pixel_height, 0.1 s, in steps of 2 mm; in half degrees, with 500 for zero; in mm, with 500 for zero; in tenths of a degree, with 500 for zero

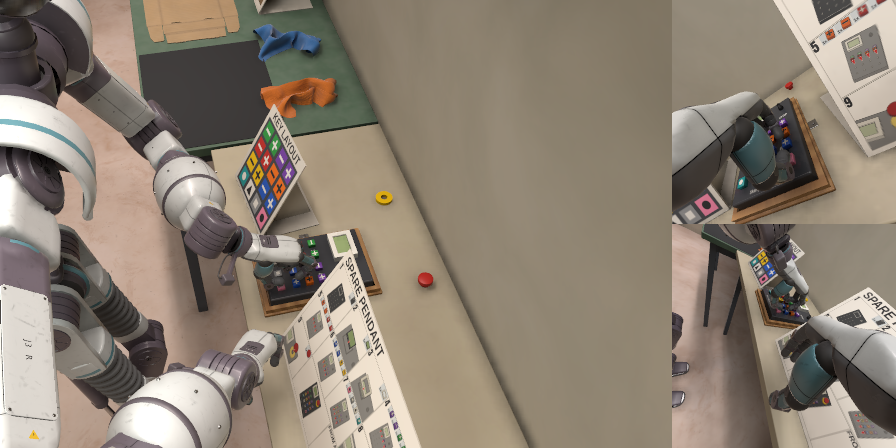R -136 1217 699, 2 100 6, 37 -6 93, 70, tips 21 13 153, 30 103 155, 6 104 155. L -85 1260 970, 17 98 8, -93 19 -30, 10, tips 24 -36 133, 26 -80 135, 8 -54 91. Base. Camera 2094, 1 74 67, 100 -1 0

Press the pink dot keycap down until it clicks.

R256376438t500500500i500500500m500500500 L290281414498500499501t500500500i500500500m500500501
